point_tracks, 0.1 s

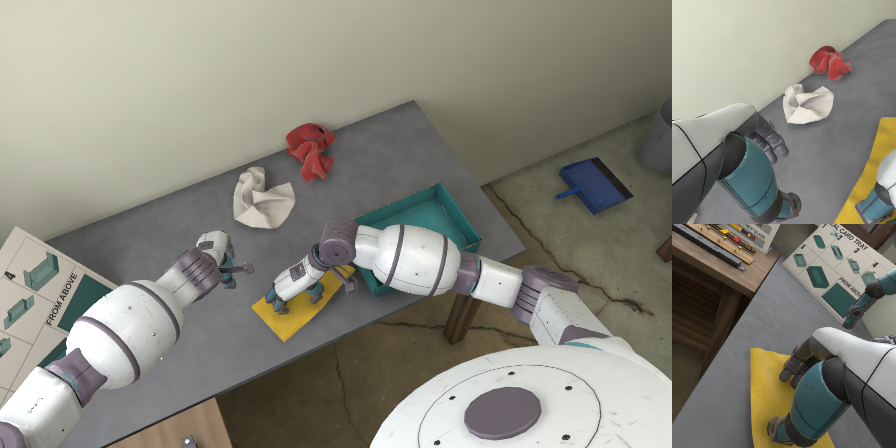R -92 194 1344, 3 51 86, -97 23 -11, 54, tips 21 20 153, 30 94 154, 6 95 154. L -253 105 1287, 11 50 86, 24 83 -51, 56, tips 21 -20 153, 30 -96 154, 6 -96 154. Base. Camera 2007, -4 -52 -85
0: (293.2, 281.2, 1.241)
1: (312.2, 298.0, 1.348)
2: (283.0, 305.6, 1.340)
3: (0.021, 0.020, 0.153)
4: (0.030, 0.094, 0.154)
5: (0.006, 0.095, 0.154)
10: (212.2, 244.0, 1.184)
11: (230.1, 281.8, 1.268)
12: (225.4, 253.9, 1.306)
13: (0.021, -0.020, 0.153)
14: (0.030, -0.096, 0.154)
15: (0.006, -0.096, 0.154)
base: (0.000, 0.000, 0.000)

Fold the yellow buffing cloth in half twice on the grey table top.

0: (293.9, 284.0, 1.239)
1: (312.1, 299.3, 1.348)
2: (284.1, 309.8, 1.335)
3: (0.022, 0.021, 0.153)
10: (212.1, 244.0, 1.184)
11: (230.0, 281.9, 1.268)
12: (225.4, 253.8, 1.307)
